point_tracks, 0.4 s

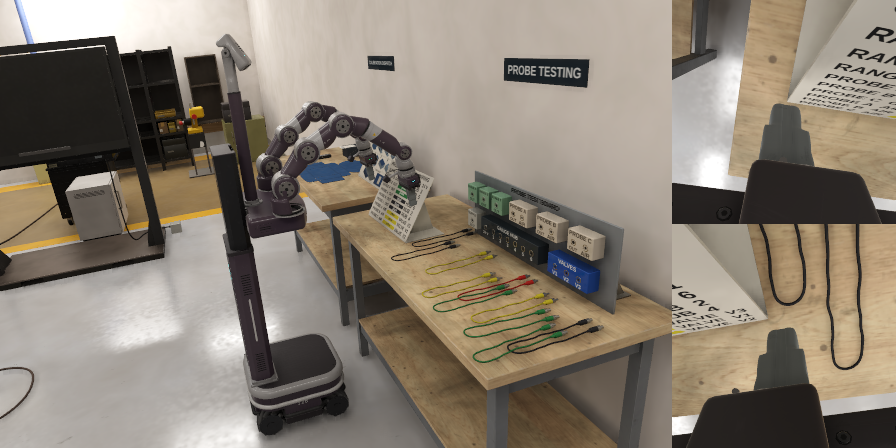R 317 -89 2045, 24 89 39, 32 31 -90, 0. L 178 -233 2474, 25 89 39, 32 30 -90, 0. Base. Camera 867, -10 -93 -35
0: (406.5, 174.6, 1.998)
1: (410.7, 200.8, 2.054)
2: (413.0, 202.1, 2.036)
10: (365.1, 153.8, 2.427)
11: (371.3, 176.9, 2.465)
12: (369.8, 176.0, 2.483)
base: (0.000, 0.000, 0.000)

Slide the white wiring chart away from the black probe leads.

0: (411.3, 176.0, 2.011)
1: (416.1, 201.8, 2.068)
2: (418.4, 203.1, 2.050)
10: (366.0, 153.5, 2.448)
11: (372.4, 176.2, 2.487)
12: (370.9, 175.4, 2.505)
